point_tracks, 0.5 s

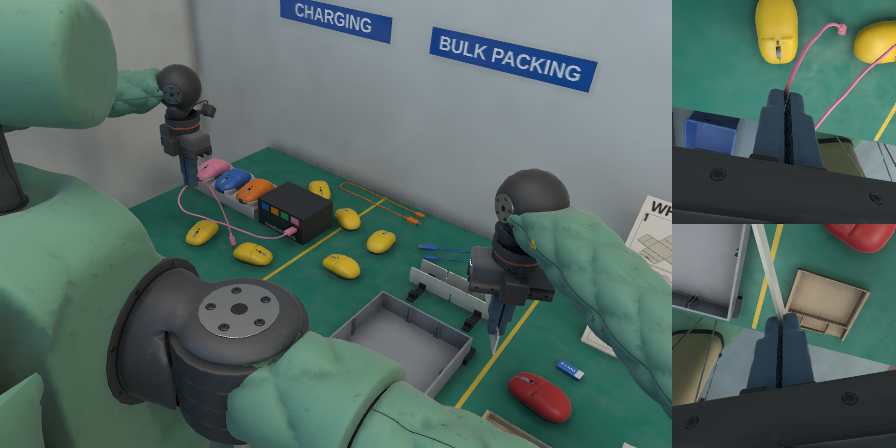R 236 148 791, -4 83 55, 99 12 -10, 1. L -316 -95 1173, -4 83 55, 77 37 -51, 3. Base. Camera 750, 4 -83 -55
0: (514.3, 258.7, 0.725)
1: (488.3, 322.7, 0.792)
2: (503.2, 324.7, 0.790)
10: (183.1, 128.2, 1.106)
11: (193.1, 181.2, 1.167)
12: (186.4, 177.7, 1.179)
base: (0.000, 0.000, 0.000)

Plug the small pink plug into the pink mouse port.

0: (514.5, 258.7, 0.725)
1: (488.9, 322.7, 0.792)
2: (502.8, 324.6, 0.790)
10: (180.0, 114.9, 1.112)
11: (191.1, 167.9, 1.174)
12: (182.1, 165.5, 1.182)
